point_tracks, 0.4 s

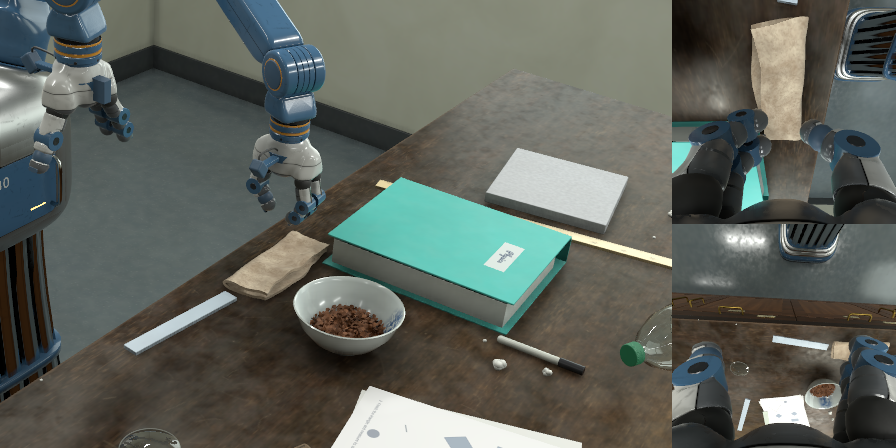R -338 -110 1477, -10 87 49, 53 -37 76, 115, tips 0 -72 116, 15 70 117, -15 70 117. L -80 -31 1716, -9 87 49, -88 -30 37, 28, tips 0 27 115, 15 -24 117, -16 -24 117. Camera 1833, 10 -87 -49
0: (77.1, 54.4, 1.418)
1: (41.1, 156.6, 1.425)
2: (113.1, 124.4, 1.528)
3: (0.000, -0.072, 0.116)
4: (0.015, 0.070, 0.117)
5: (-0.015, 0.070, 0.117)
10: (288.1, 131.7, 1.657)
11: (269.3, 198.2, 1.725)
12: (296.5, 207.4, 1.707)
13: (0.000, 0.027, 0.115)
14: (0.015, -0.024, 0.117)
15: (-0.016, -0.024, 0.117)

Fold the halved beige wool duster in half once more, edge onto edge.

0: (77.1, 54.6, 1.417)
1: (41.1, 156.8, 1.425)
2: (113.1, 124.5, 1.528)
10: (285.5, 147.1, 1.664)
11: (267.2, 215.0, 1.726)
12: (295.1, 219.6, 1.720)
13: (0.000, 0.024, 0.115)
14: (0.015, -0.022, 0.117)
15: (-0.016, -0.022, 0.116)
